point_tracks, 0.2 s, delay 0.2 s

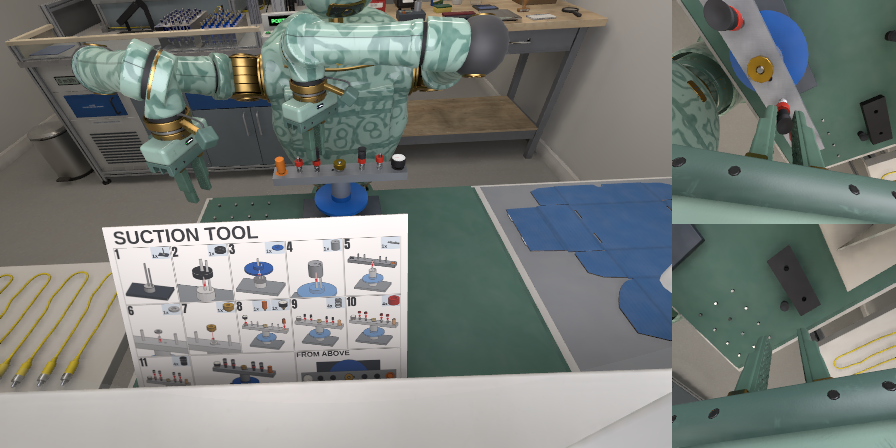R -259 -64 610, 3 71 70, -32 67 -67, 30. L -44 -155 696, 5 72 70, -63 56 -54, 17. Base. Camera 577, -5 -72 -70
0: (172.9, 130.7, 0.525)
1: (205.1, 181.0, 0.626)
2: (189.1, 197.0, 0.593)
10: (308.9, 95.2, 0.613)
11: (308.8, 154.5, 0.686)
12: (320.2, 146.8, 0.706)
base: (0.000, 0.000, 0.000)

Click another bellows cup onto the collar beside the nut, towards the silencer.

0: (173.0, 130.5, 0.525)
1: (205.1, 180.9, 0.626)
2: (189.1, 196.8, 0.593)
10: (309.1, 96.0, 0.614)
11: (308.9, 155.0, 0.688)
12: (320.3, 147.4, 0.708)
